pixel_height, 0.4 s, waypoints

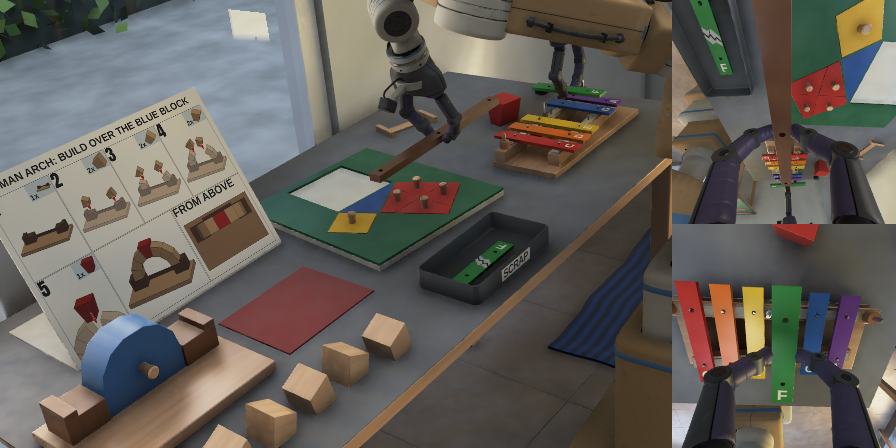R 367 650 1703, 1 100 0, 66 0 75, 22, tips 0 -20 145, 0 19 145. L 88 576 1378, 22 94 26, -76 0 65, 13, tips 0 13 144, 0 -16 145. Base. Camera 749, -6 46 89, 99 13 0

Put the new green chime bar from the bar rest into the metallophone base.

R568093087500500500485t500518492i500474488 L437133173500500500487t500469481i500549461 B500500500
